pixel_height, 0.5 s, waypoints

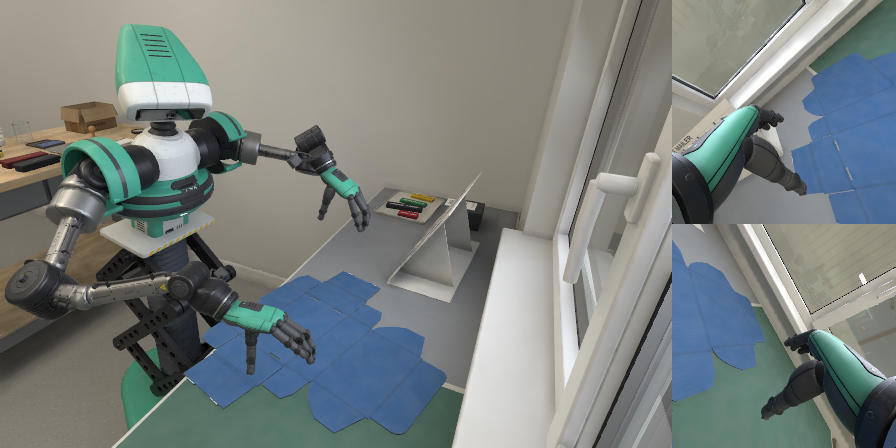R -83 570 587, 32 90 -29, 95 -32 5, 96, tips 15 -12 123, 21 106 124, 4 106 125, -13 107 122, -28 104 102. L 29 469 979, 0 100 0, -88 0 48, 96, tips 15 12 123, 21 -106 124, 4 -106 125, -13 -107 122, -28 -104 102. Base. Camera 710, 2 44 90, 100 -3 0

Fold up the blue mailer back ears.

R276361106534506512500t500500500m500500500r500500500l500500500 L340220241 B500500500
